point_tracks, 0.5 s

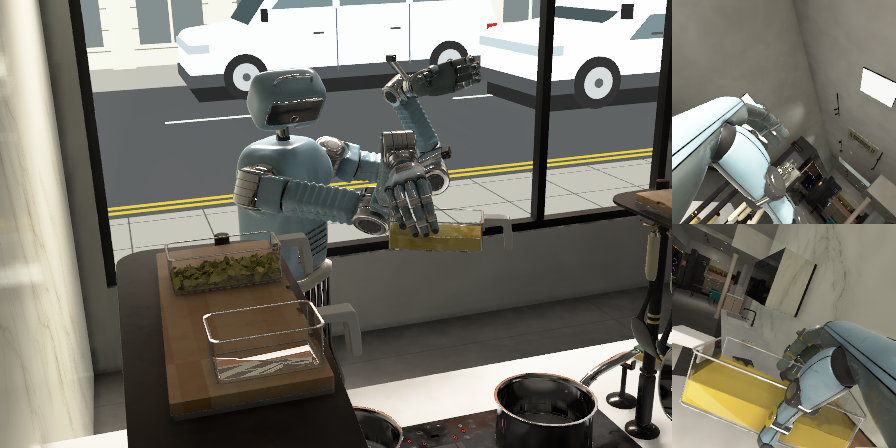R 175 6 1483, 31 95 -7, -16 -2 -99, 81, tips 16 41 128, 24 139 128, 6 138 127, -12 138 122, -28 150 106. L 274 -379 1987, -23 25 -94, -93 24 29, 108, tips 16 -23 126, 25 -155 127, 7 -155 127, -11 -156 122, -28 -156 103. Camera 1050, -3 -95 -32
0: (409.0, 165.1, 1.491)
1: (430.6, 226.5, 1.533)
2: (428.3, 225.6, 1.433)
3: (0.016, 0.041, 0.128)
4: (0.024, 0.139, 0.128)
5: (0.006, 0.138, 0.127)
6: (-0.012, 0.138, 0.122)
7: (-0.028, 0.150, 0.106)
10: (449.6, 67.7, 2.100)
11: (420.5, 78.3, 2.005)
12: (470.3, 63.1, 1.968)
13: (0.016, -0.023, 0.126)
14: (0.025, -0.155, 0.127)
15: (0.007, -0.155, 0.127)
16: (-0.011, -0.156, 0.122)
17: (-0.028, -0.156, 0.103)

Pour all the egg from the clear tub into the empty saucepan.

0: (408.7, 188.0, 1.506)
1: (430.3, 248.1, 1.540)
2: (428.2, 248.5, 1.455)
3: (0.016, 0.061, 0.129)
4: (0.024, 0.121, 0.129)
5: (0.006, 0.129, 0.127)
6: (-0.011, 0.132, 0.123)
7: (-0.029, 0.148, 0.107)
10: (449.4, 85.3, 2.115)
11: (420.5, 96.7, 2.020)
12: (469.8, 81.9, 1.983)
